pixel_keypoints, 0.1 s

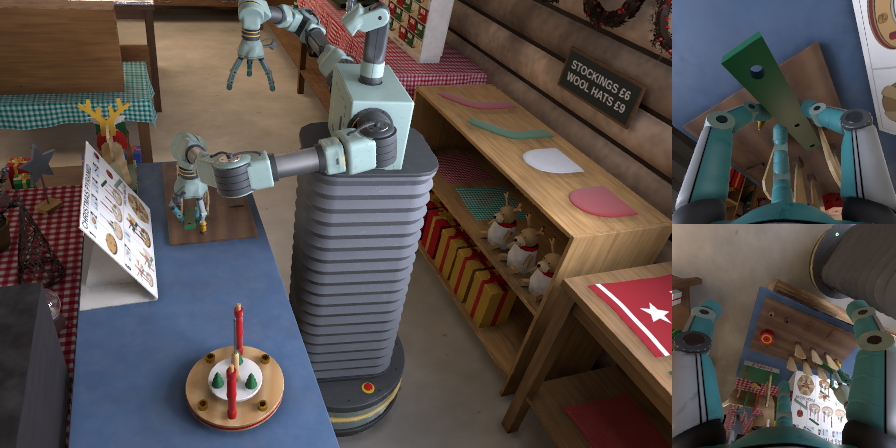R -292 -484 1845, -10 80 59, 17 60 -79, 142, tips 0 -82 147, 71 41 147, -71 41 147. L -436 -22 1648, -10 80 59, -95 9 -29, 30, tips 0 30 147, 19 -12 144, -11 -12 146. Base. Camera 1066, 10 -80 -59

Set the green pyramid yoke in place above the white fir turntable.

R414235500i500500500m500500500 L354440492351491494362490491t500492497i499502500m505508496 B500500500
